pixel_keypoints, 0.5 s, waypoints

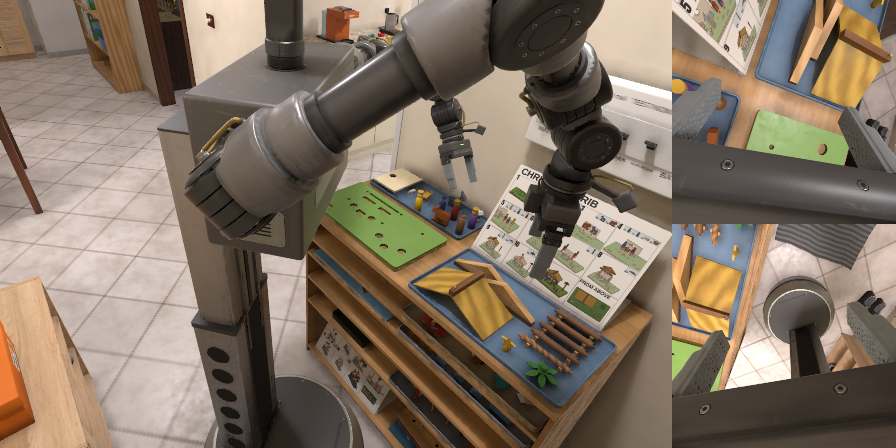R 345 44 723, -4 80 60, -34 55 -76, 110. L 380 -127 1257, 26 96 6, -70 23 -68, 110. Base. Camera 862, 4 -80 -59

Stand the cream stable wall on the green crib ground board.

R724448501 L598368506577430561613420522 B500500500
